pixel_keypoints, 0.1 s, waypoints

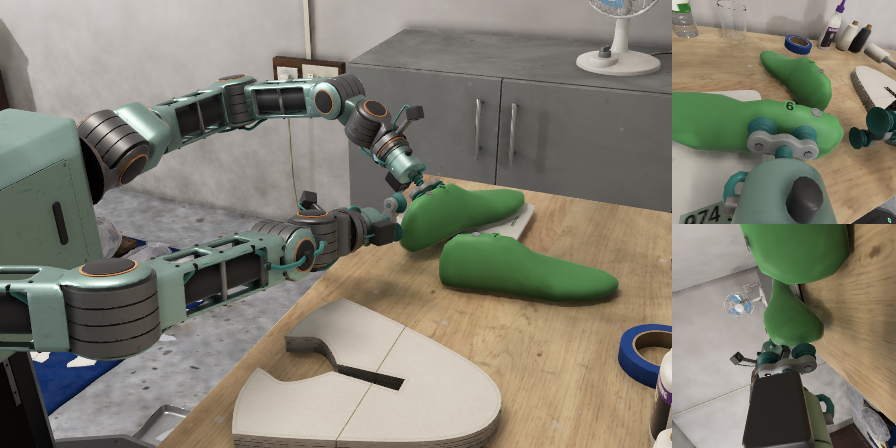R 97 -10 1202, 69 -16 71, -11 94 32, 40. L 165 -44 1280, 57 72 -40, -78 32 -54, 0. Camera 637, -4 -89 -46

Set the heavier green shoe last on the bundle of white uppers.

R522503519 L549391498587465500596460501
